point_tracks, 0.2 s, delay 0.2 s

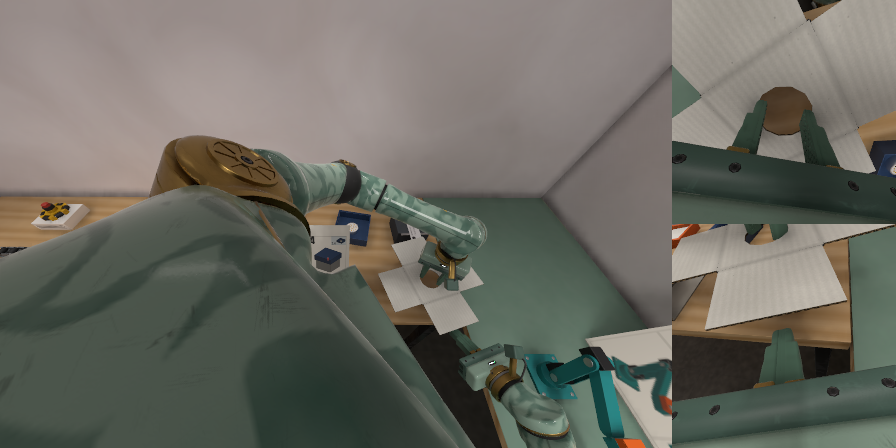R 318 292 596, -26 -33 91, 95 -23 19, 0. L 275 153 646, 0 63 78, -88 -37 30, 37. Base. Head 63 51. Camera 1527, 0 -63 -78
0: (495.5, 375.2, 0.487)
1: (451.2, 333.8, 0.594)
2: (457.6, 331.4, 0.598)
10: (446.7, 254.5, 0.553)
11: (420.5, 271.6, 0.655)
12: (440.5, 280.4, 0.638)
base: (0.000, 0.000, 0.000)
head: (1.095, 0.888)

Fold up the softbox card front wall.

0: (501.6, 354.5, 0.456)
1: (453.7, 314.9, 0.564)
2: (460.6, 312.4, 0.567)
10: (446.8, 254.5, 0.553)
11: (419.2, 271.0, 0.656)
12: (442.1, 281.1, 0.636)
base: (0.000, 0.000, -0.001)
